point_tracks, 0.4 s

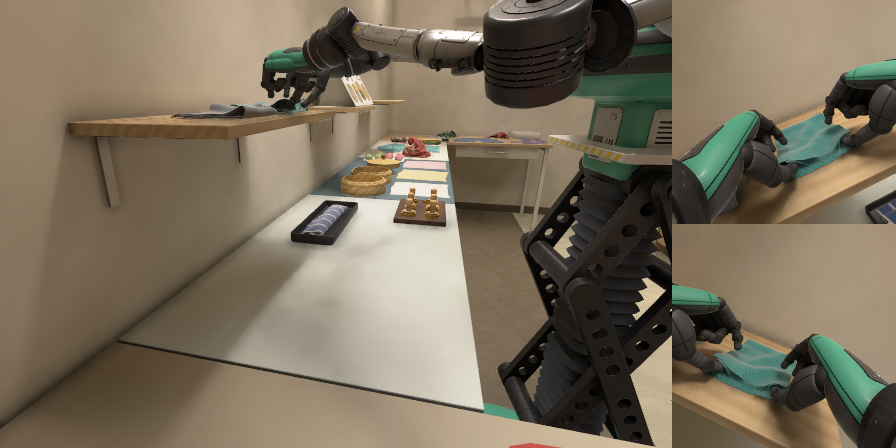R -94 -300 876, -52 86 0, -86 -52 2, 18, tips 15 23 124, 15 70 125, 6 43 74, -10 40 66, -21 39 59. L -117 -268 785, -31 60 74, 84 54 -9, 18, tips 15 -24 124, 15 -70 125, 7 -44 74, -10 -40 66, -21 -39 60. Base. Camera 406, 0 -94 -33
0: (321.5, 53.1, 0.876)
1: (302.3, 100.6, 0.875)
2: (288.4, 92.3, 0.876)
3: (0.015, 0.023, 0.124)
4: (0.015, 0.070, 0.125)
5: (0.006, 0.043, 0.074)
6: (-0.010, 0.040, 0.066)
7: (-0.021, 0.039, 0.059)
10: (292.4, 42.5, 0.696)
11: (287.4, 101.4, 0.783)
12: (272.4, 92.3, 0.786)
13: (0.015, -0.024, 0.124)
14: (0.015, -0.070, 0.125)
15: (0.007, -0.044, 0.074)
16: (-0.010, -0.040, 0.066)
17: (-0.021, -0.039, 0.060)
base: (0.000, 0.000, 0.000)

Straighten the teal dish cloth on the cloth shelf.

0: (334.0, 52.4, 0.878)
1: (315.8, 100.2, 0.877)
2: (301.9, 92.4, 0.878)
7: (-0.021, 0.039, 0.060)
10: (305.1, 40.2, 0.687)
11: (299.8, 100.6, 0.773)
12: (284.3, 91.7, 0.777)
17: (-0.021, -0.039, 0.059)
